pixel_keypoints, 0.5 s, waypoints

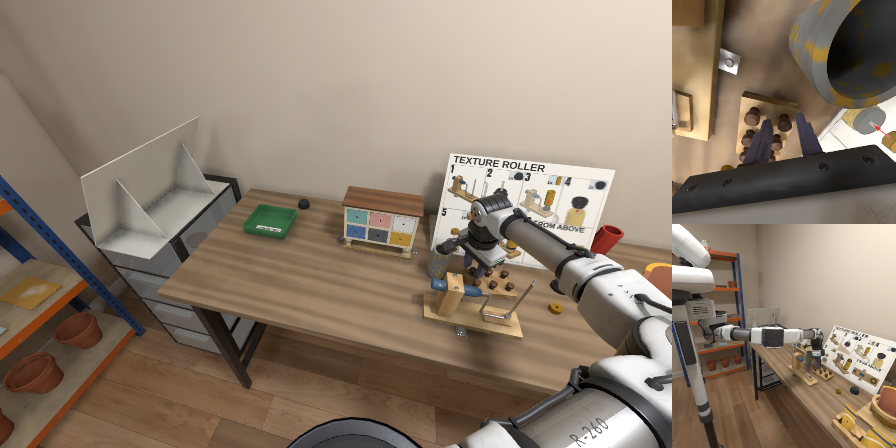R 382 126 735, 19 69 70, -38 -60 70, 32. Base. Camera 614, 0 -76 -65

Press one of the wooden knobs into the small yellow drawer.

R643526504637571519633563488 B501500500
